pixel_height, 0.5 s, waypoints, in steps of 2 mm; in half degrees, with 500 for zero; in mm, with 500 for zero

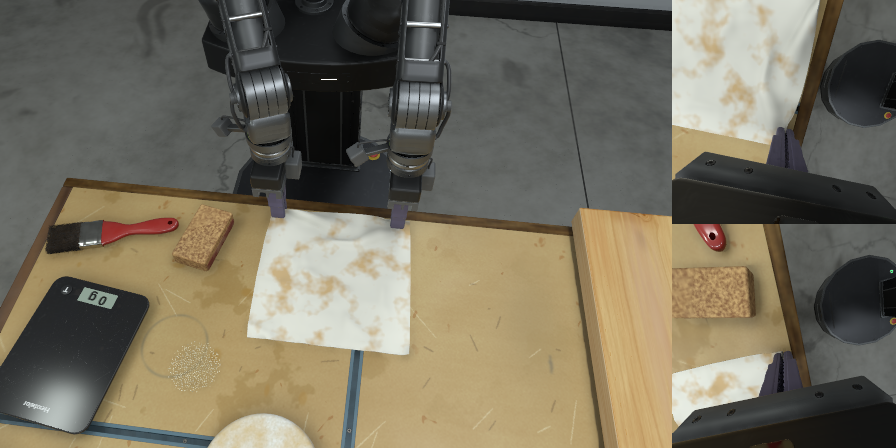R -104 777 556, -1 100 -4, 11 4 99, 4. L 107 776 531, -1 100 -4, 12 4 99, 2. Camera 1679, 0 83 56, 100 0 0

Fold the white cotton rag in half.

R280176469504501499496 L401188469505500499498
